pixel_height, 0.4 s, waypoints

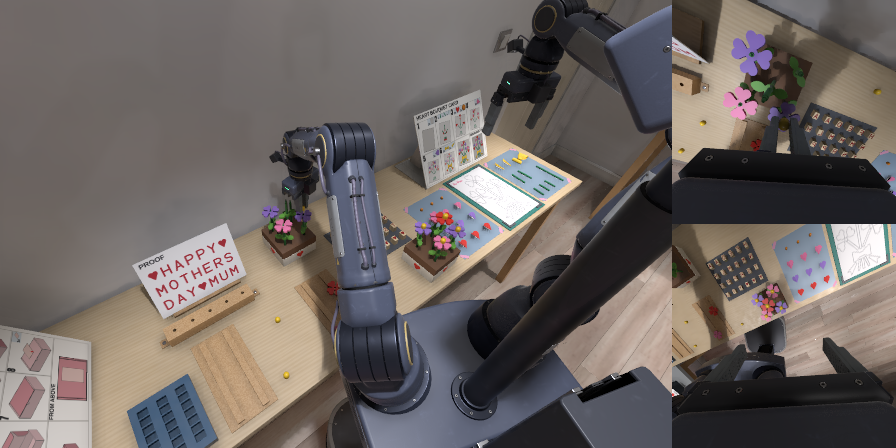R 419 402 710, 0 100 0, 95 0 30, 110. L -72 726 760, 0 100 0, 60 0 80, 15. Base. Camera 924, 3 73 69, 100 -4 0

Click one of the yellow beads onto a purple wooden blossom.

R509125522500500500500 L302208187500500500485 B500500500
